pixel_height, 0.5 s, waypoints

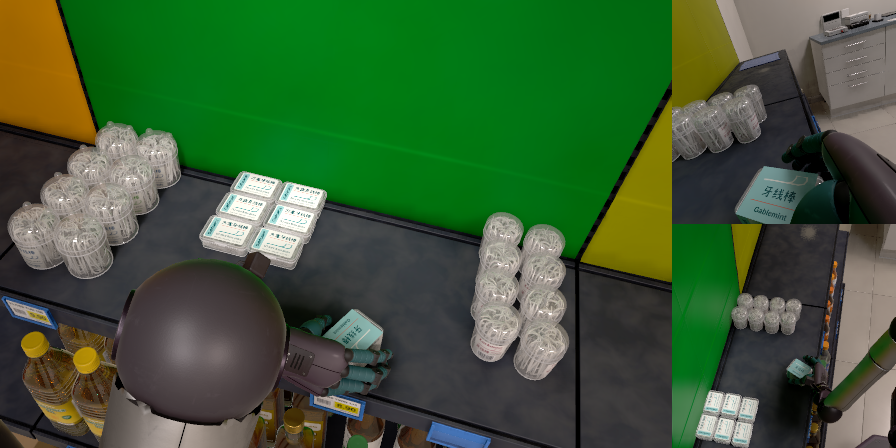R 60 691 437, 52 60 60, 79 -7 -62, 88, tips 15 -5 125, 21 98 125, 4 98 126, -12 98 122, -27 95 107. Camera 728, 4 72 69, 100 -5 0

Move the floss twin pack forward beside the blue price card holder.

R347335065500500500499t500500500i500499500m500500500r500500500l499503498
